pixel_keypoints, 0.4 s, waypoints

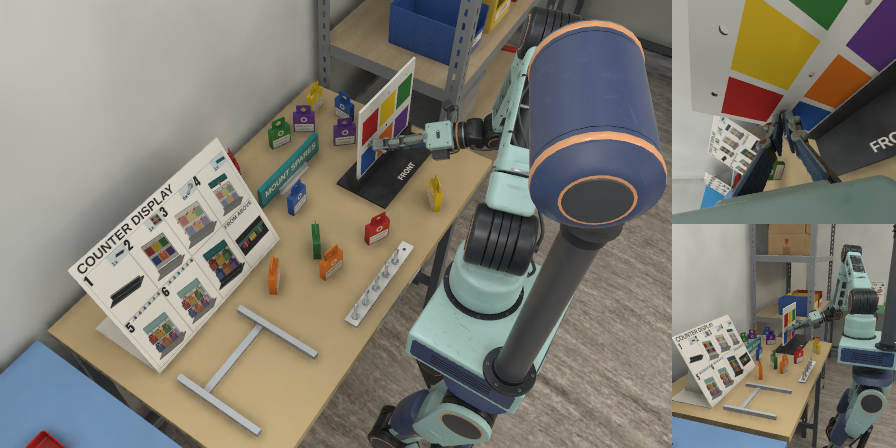R 111 -194 1497, -92 6 38, 38 2 92, 6. Base. Camera 2018, 0 -62 -79

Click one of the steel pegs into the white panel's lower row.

R588371490540380502544379497 B500500500
